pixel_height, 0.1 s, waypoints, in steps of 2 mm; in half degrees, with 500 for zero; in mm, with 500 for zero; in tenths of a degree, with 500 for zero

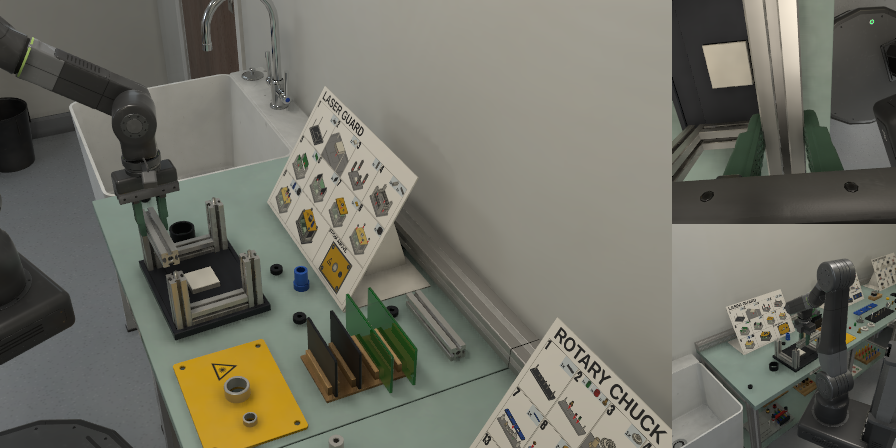R -356 890 1287, 2 100 -4, -90 0 -43, 30. Base. Camera 1923, -1 57 82, 100 1 0

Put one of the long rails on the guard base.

R152225516500500500470 B500501500
